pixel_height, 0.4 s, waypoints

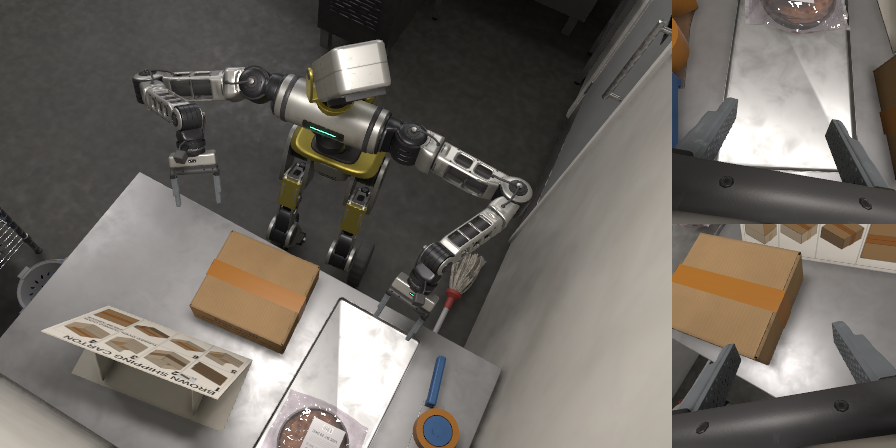R -253 1325 699, 10 72 -69, -99 0 -14, 88. L 245 1395 406, -39 74 -55, -81 0 59, 84. Base. Camera 1562, 7 90 44, 100 -7 0

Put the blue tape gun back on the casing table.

R197199237 L368286210499521501499 B500500500
